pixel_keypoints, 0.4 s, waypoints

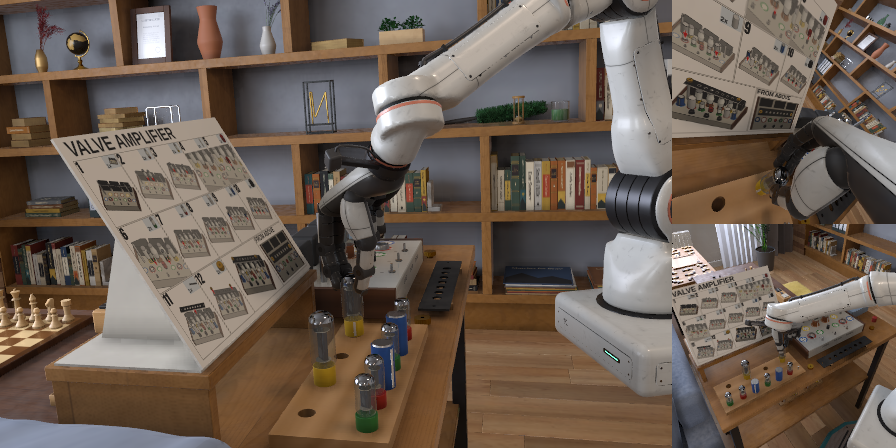R 24 85 1035, 6 98 20, -52 -13 84, 24, tips 21 42 176, 34 88 178, 9 87 178, -14 58 81, -31 59 73. Base. Camera 1178, -6 -98 -20

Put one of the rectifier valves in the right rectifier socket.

R509460499519576505509571493t504527492i498486496m499488495r500503498l500501499 B500500500
